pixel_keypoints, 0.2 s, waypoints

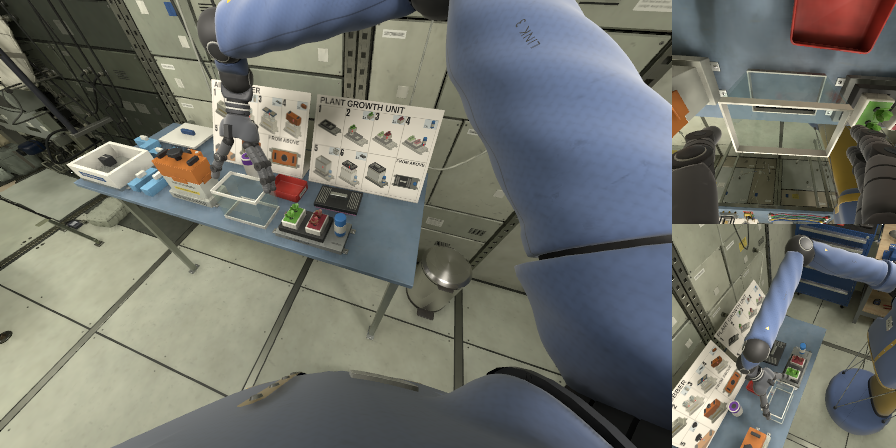R -284 -134 672, -14 89 44, 94 25 -21, 152, tips 0 -94 176, 15 96 175, -15 96 175. Camera 575, 0 -64 -77

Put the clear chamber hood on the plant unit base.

R405381524383433522431452523t500502501i500495503m500495503
